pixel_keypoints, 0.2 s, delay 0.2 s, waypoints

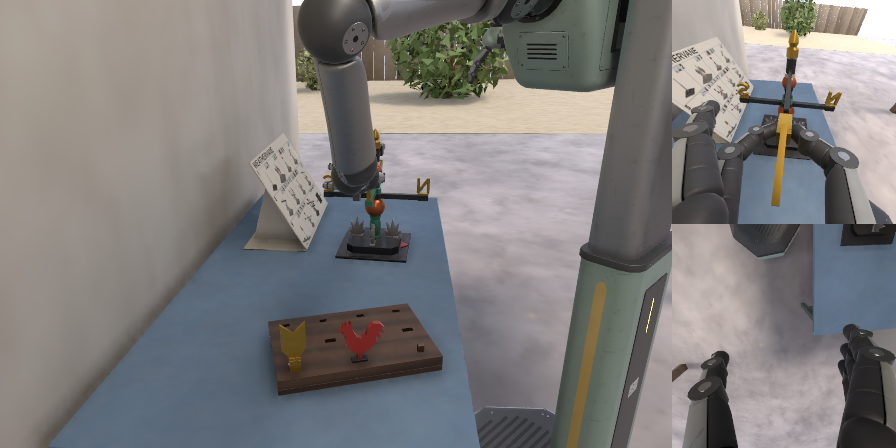R 489 -450 1552, 3 93 36, -99 -3 15, 126, tips 0 -75 145, 23 74 147, 0 74 147, -23 74 147. L 64 -112 1210, 15 -7 99, 99 4 -15, 9, tips 0 15 145, 23 -78 145, 0 -12 146, -23 -89 140. Base. Camera 609, -2 -93 -36

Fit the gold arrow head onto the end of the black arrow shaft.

R661219500m500500500r500500500 L521426503531429504522429502t500482492i500500500m500527485r500500500 B500500500
